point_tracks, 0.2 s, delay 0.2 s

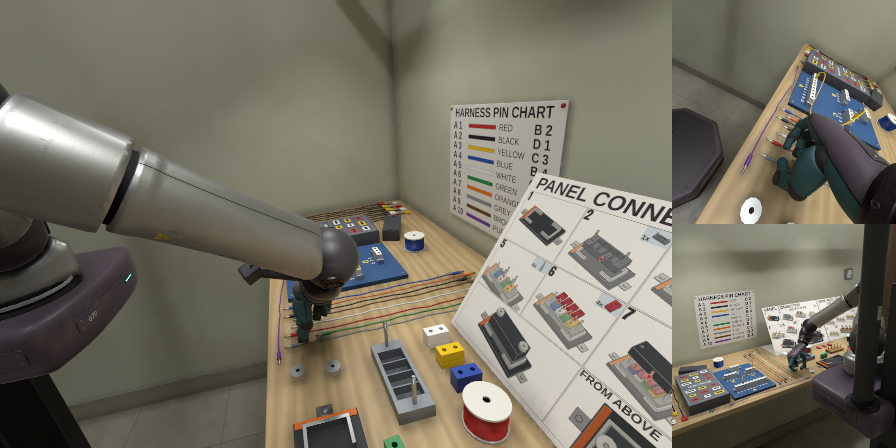R -64 199 574, -11 94 32, -16 -33 93, 5, tips 18 32 106, 18 62 108, 6 43 74, -10 40 66, -21 39 59. Base. Camera 405, -12 -93 -35
0: (305.3, 273.4, 0.536)
1: (300.5, 336.2, 0.562)
2: (299.7, 327.3, 0.585)
3: (0.018, 0.032, 0.106)
4: (0.018, 0.062, 0.108)
5: (0.006, 0.043, 0.074)
6: (-0.010, 0.040, 0.066)
7: (-0.021, 0.039, 0.059)
base: (0.000, 0.000, 0.000)

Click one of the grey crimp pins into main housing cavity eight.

0: (301.3, 288.8, 0.545)
1: (296.8, 349.8, 0.572)
2: (296.2, 340.5, 0.595)
3: (0.018, 0.033, 0.106)
4: (0.018, 0.061, 0.108)
7: (-0.021, 0.039, 0.060)
